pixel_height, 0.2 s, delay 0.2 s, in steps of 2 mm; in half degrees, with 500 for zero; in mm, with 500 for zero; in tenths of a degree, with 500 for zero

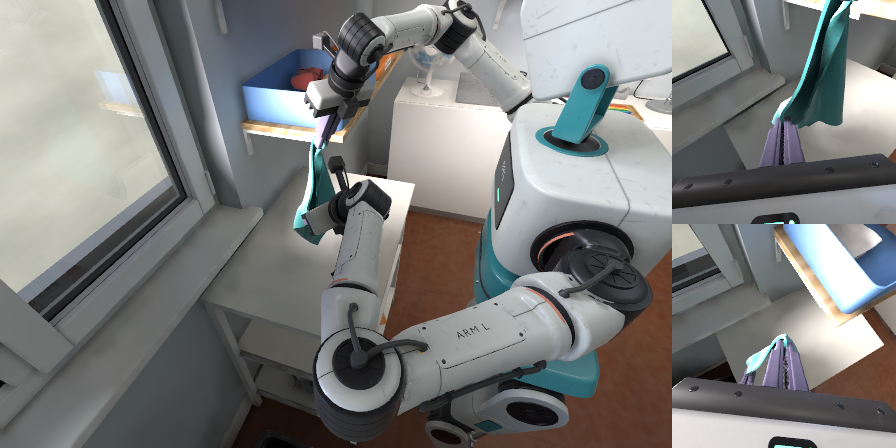R -43 361 698, -32 88 36, 82 6 57, 4. L -76 509 598, -47 64 60, 79 0 62, 3. Base. Camera 1545, -2 66 75, 100 2 0

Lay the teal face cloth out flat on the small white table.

R319141592510470495496 L304219524499509499497 B500500500
